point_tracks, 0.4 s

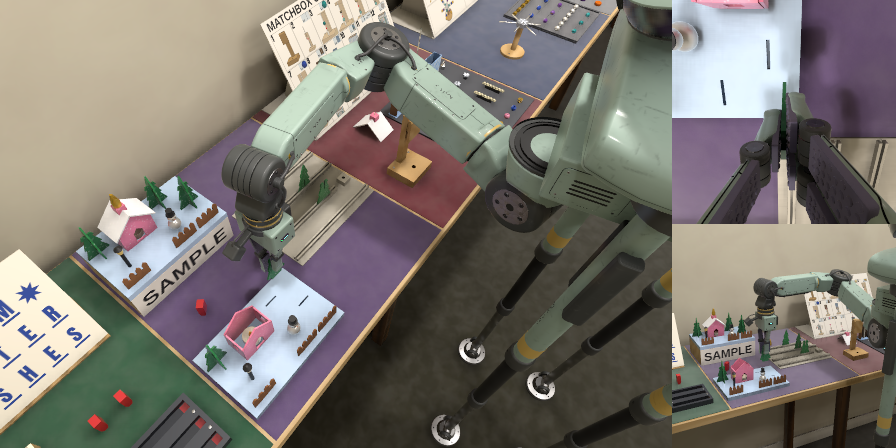R -116 69 842, 0 57 82, -79 -51 35, 2. Base. Camera 827, 0 -58 -82
0: (264.5, 223.2, 0.744)
1: (277.1, 263.4, 0.838)
2: (268.4, 257.1, 0.846)
base: (0.000, 0.000, 0.000)

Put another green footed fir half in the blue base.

0: (257.6, 252.2, 0.741)
1: (270.1, 289.3, 0.836)
2: (262.2, 283.3, 0.843)
